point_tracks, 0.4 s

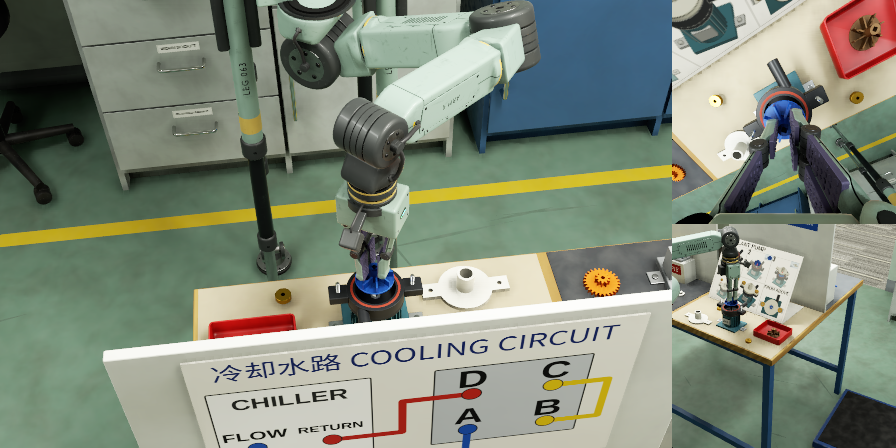R 54 56 1266, 5 67 74, -91 -27 31, 13. Camera 1115, -5 -68 -73
0: (371.8, 204.0, 1.177)
1: (384.5, 266.2, 1.260)
2: (362.7, 259.6, 1.271)

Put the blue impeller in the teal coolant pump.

0: (372.9, 211.9, 1.187)
1: (383.5, 272.1, 1.272)
2: (365.7, 267.5, 1.280)
